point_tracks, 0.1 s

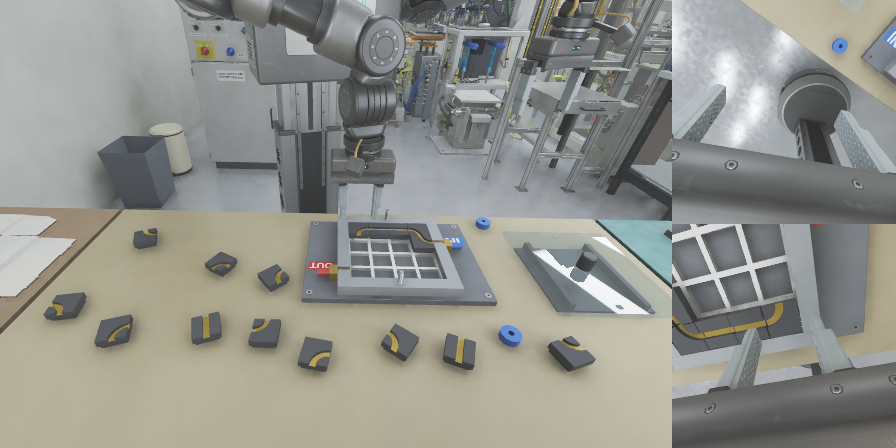R 44 -23 635, -2 82 57, -100 -1 -1, 49. L 414 -237 658, -2 82 57, -94 17 -28, 110. Base. Camera 1265, 2 -82 -57
0: (362.0, 152.6, 0.567)
1: (375.6, 211.2, 0.636)
2: (340.1, 210.7, 0.635)
10: (566.7, 36.7, 0.589)
11: (515.6, 107.4, 0.640)
12: (565.3, 102.9, 0.676)
base: (0.000, 0.000, 0.000)

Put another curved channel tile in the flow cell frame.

0: (341.4, 140.9, 0.553)
1: (357.5, 201.6, 0.624)
2: (321.2, 201.9, 0.620)
10: (566.6, 36.6, 0.589)
11: (515.5, 107.3, 0.640)
12: (565.3, 102.8, 0.676)
